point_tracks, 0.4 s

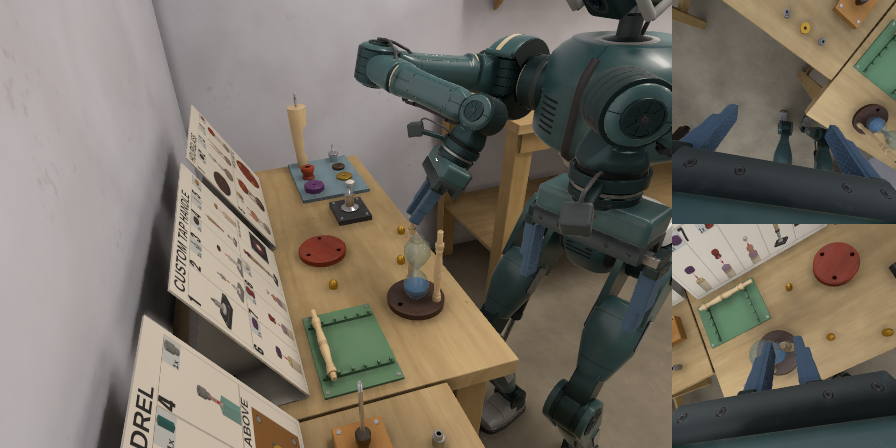R 148 -20 830, -47 77 43, 0 -49 87, 24. L 272 74 503, 7 86 51, -57 -39 72, 110. Base. Camera 1423, -7 -85 -52
0: (451.7, 158.3, 0.778)
1: (416.3, 217.9, 0.810)
2: (412.6, 206.8, 0.849)
10: (601.5, 193.9, 0.442)
11: (525.3, 262.1, 0.550)
12: (636.7, 320.0, 0.456)
base: (0.000, 0.000, 0.000)

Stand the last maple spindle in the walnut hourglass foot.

0: (408.6, 161.2, 0.806)
1: (383.4, 223.8, 0.812)
2: (386.5, 220.2, 0.855)
10: (601.3, 193.8, 0.442)
11: (525.2, 262.1, 0.550)
12: (636.5, 320.0, 0.456)
